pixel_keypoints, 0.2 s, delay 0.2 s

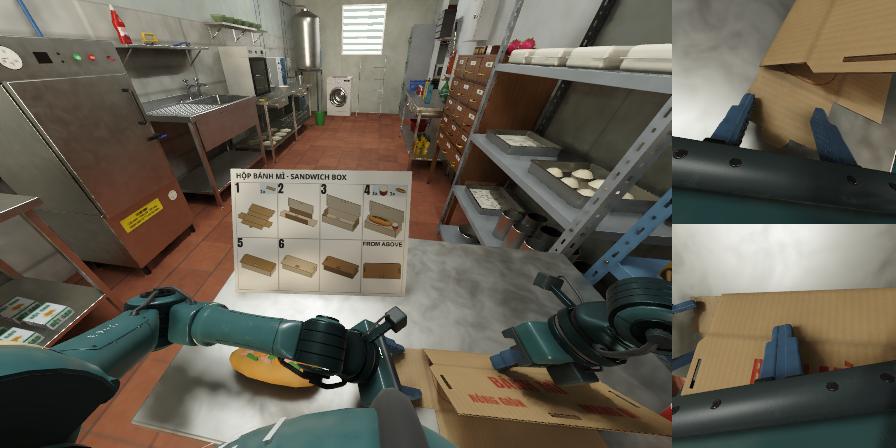R 281 235 382, -26 67 69, 96 16 22, 0. L 126 268 410, 69 50 52, 16 60 -79, 62. Base. Camera 1297, 0 -80 -60

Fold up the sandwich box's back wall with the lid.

R724579507661652459671654454 L527704530575764527556687533
